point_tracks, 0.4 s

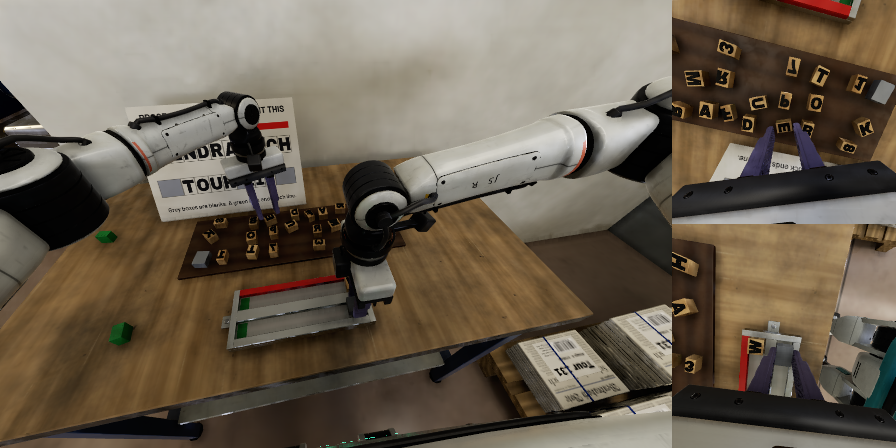R 41 150 433, 0 70 71, 17 70 -69, 29. L -186 -35 612, 0 69 72, -85 38 -37, 35. Base. Camera 466, 0 -70 -72
0: (361.7, 265.6, 0.347)
1: (353.4, 289.3, 0.450)
2: (359.5, 313.2, 0.416)
10: (256.0, 172.7, 0.526)
11: (257.2, 213.9, 0.602)
12: (276.6, 206.7, 0.623)
base: (0.000, 0.000, 0.000)

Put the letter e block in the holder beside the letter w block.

0: (361.6, 270.6, 0.360)
1: (353.9, 294.1, 0.460)
2: (358.9, 314.4, 0.430)
10: (257.3, 177.9, 0.538)
11: (258.7, 218.0, 0.613)
12: (277.6, 210.6, 0.634)
